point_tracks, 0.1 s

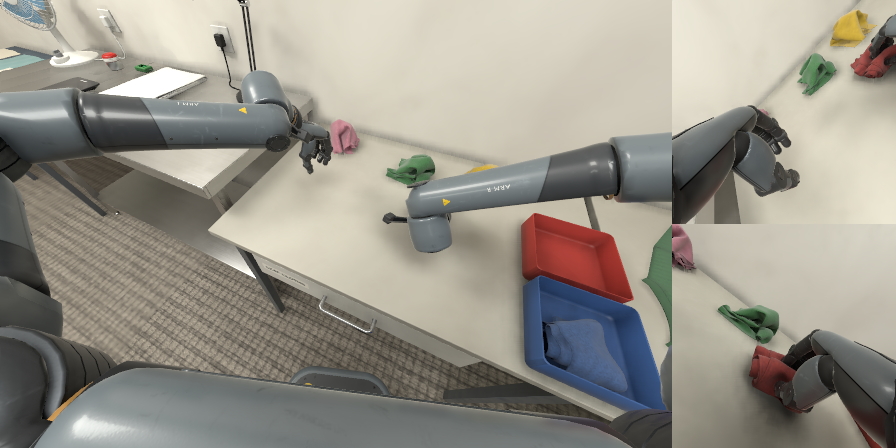R 260 -31 643, 22 27 94, 47 -87 14, 8, tips 18 40 121, 25 64 125, 6 65 125, -14 59 122. L -52 -161 608, 0 62 79, -62 62 -49, 34, tips 17 -22 124, 26 -72 125, 6 -72 125, -15 -73 121. Base. Head 6 52. Camera 1314, 0 -62 -79
0: (434.6, 195.8, 0.531)
1: (424.7, 216.2, 0.641)
2: (428.8, 207.7, 0.645)
3: (0.018, 0.040, 0.121)
4: (0.025, 0.064, 0.125)
5: (0.006, 0.065, 0.125)
6: (-0.014, 0.059, 0.122)
10: (312.2, 118.8, 0.514)
11: (308.8, 167.7, 0.595)
12: (322.1, 157.9, 0.621)
13: (0.017, -0.022, 0.124)
14: (0.026, -0.072, 0.125)
15: (0.006, -0.072, 0.125)
16: (-0.015, -0.073, 0.121)
base: (0.000, 0.000, 0.000)
head: (0.104, 0.908)

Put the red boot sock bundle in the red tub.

0: (435.9, 192.6, 0.525)
1: (426.2, 212.7, 0.636)
2: (429.1, 206.5, 0.639)
3: (0.021, 0.066, 0.108)
4: (0.023, 0.042, 0.116)
5: (0.006, 0.051, 0.120)
6: (-0.014, 0.056, 0.121)
10: (312.4, 118.8, 0.514)
11: (309.0, 167.7, 0.595)
12: (322.3, 157.9, 0.622)
13: (0.017, -0.021, 0.124)
14: (0.025, -0.072, 0.125)
head: (0.102, 0.907)
